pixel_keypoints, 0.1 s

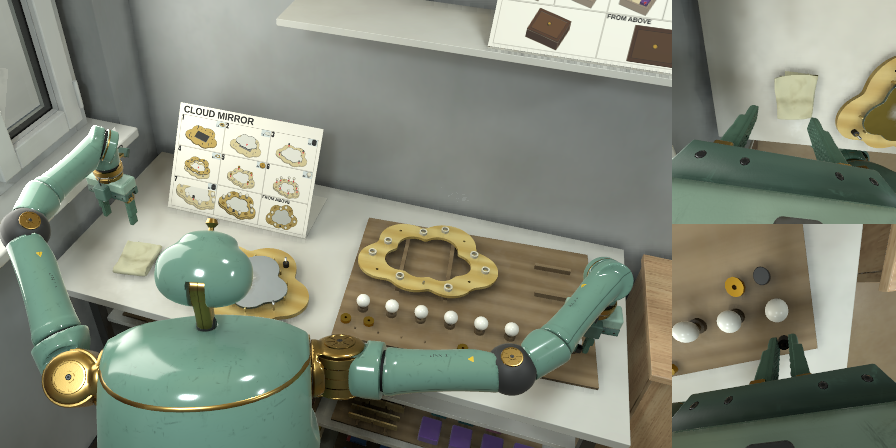R 534 266 1394, -2 76 65, 97 17 -17, 14. L -539 -23 1589, -2 76 65, 92 27 -30, 70. Base. Camera 1163, 2 -76 -65

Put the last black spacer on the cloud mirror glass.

R744612494724666493734668495 L274427500 B500500500
